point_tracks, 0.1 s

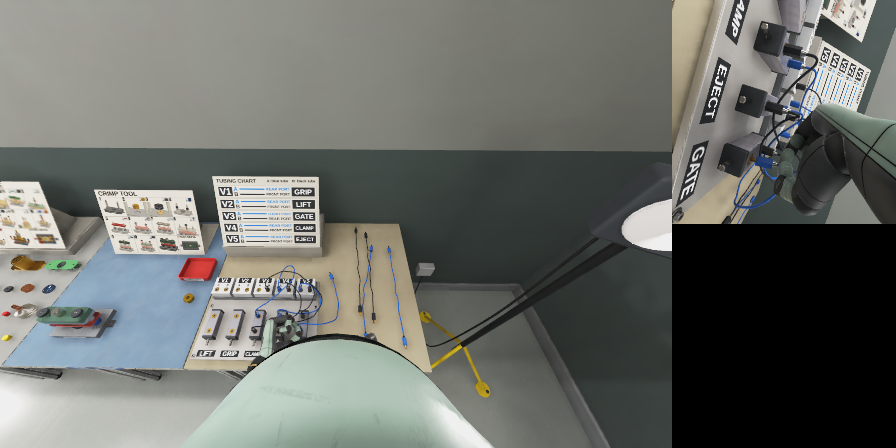R -125 342 776, 76 -12 64, -56 -62 55, 0, tips 21 48 130, 25 63 132, 8 55 75, -14 52 67. Base. Head 0 49. Camera 903, 0 -66 -75
0: (264.3, 339.9, 0.699)
1: (299.6, 326.7, 0.771)
2: (296.8, 321.6, 0.782)
3: (0.021, 0.048, 0.130)
4: (0.025, 0.063, 0.132)
5: (0.008, 0.055, 0.075)
6: (-0.014, 0.052, 0.067)
base: (0.000, 0.000, 0.000)
head: (0.001, 0.851)

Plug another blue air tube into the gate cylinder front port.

0: (264.8, 340.4, 0.700)
1: (299.9, 327.2, 0.772)
2: (297.1, 322.1, 0.783)
3: (0.024, 0.062, 0.122)
4: (0.028, 0.051, 0.124)
6: (-0.015, 0.052, 0.067)
